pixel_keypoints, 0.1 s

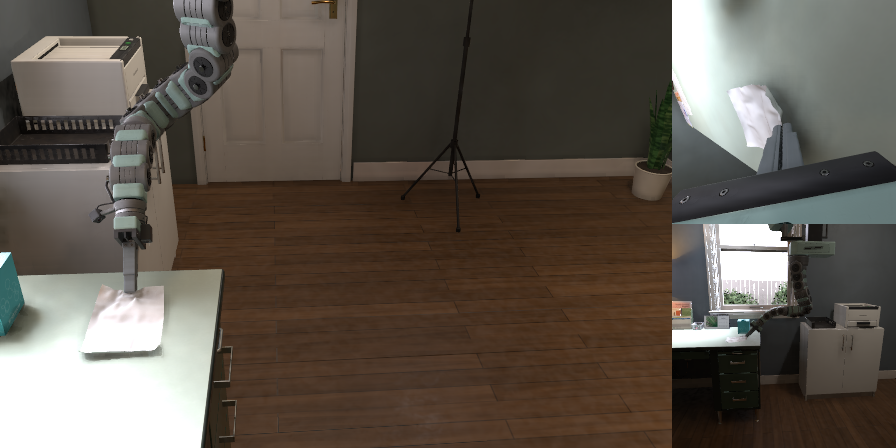R -443 137 1331, 9 96 -27, -11 28 95, 2. Base. Camera 1565, 2 -87 -49

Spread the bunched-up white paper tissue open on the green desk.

R297516515295592511296595506 B500500500
